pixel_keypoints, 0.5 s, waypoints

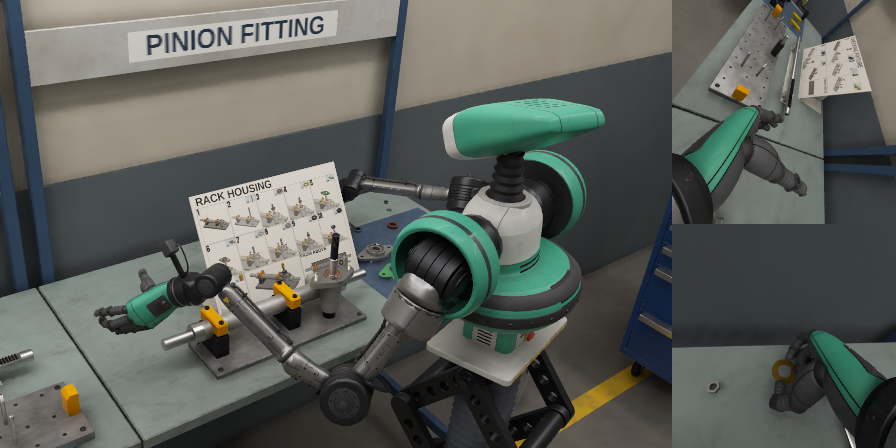R -75 -14 2245, -48 80 36, -19 -49 85, 21, tips 17 21 106, 17 72 107, 6 43 72, -10 40 64, -21 39 57. L -428 141 1510, -66 -14 74, 60 -68 41, 96, tips 15 12 123, 21 -106 124, 4 -106 125, -13 -107 122, -28 -104 102. Base. Camera 1091, 8 -87 -49

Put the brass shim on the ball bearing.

R493441500475494503473488497t500502499i500495499m500500495r500500495l500501496 L315622500m500500500 B500500500
